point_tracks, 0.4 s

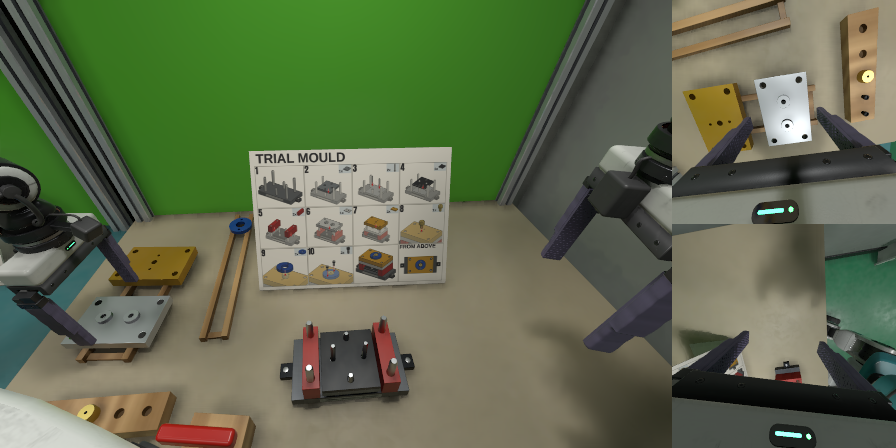R 305 84 348, 0 77 64, -22 63 -75, 128. L -417 148 502, 0 77 64, 1 64 -77, 120. Base. Camera 508, 0 -77 -64
0: (641.8, 214.5, 0.271)
1: (552.0, 248.3, 0.404)
2: (604.1, 344.2, 0.293)
10: (66.7, 259.3, 0.425)
11: (81.5, 340.8, 0.448)
12: (129.8, 274.0, 0.555)
base: (0.000, 0.000, 0.000)

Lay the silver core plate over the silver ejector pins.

0: (642.2, 214.4, 0.271)
1: (552.2, 248.2, 0.404)
2: (604.4, 344.1, 0.293)
10: (73.4, 267.6, 0.435)
11: (87.5, 346.9, 0.458)
12: (133.8, 280.1, 0.566)
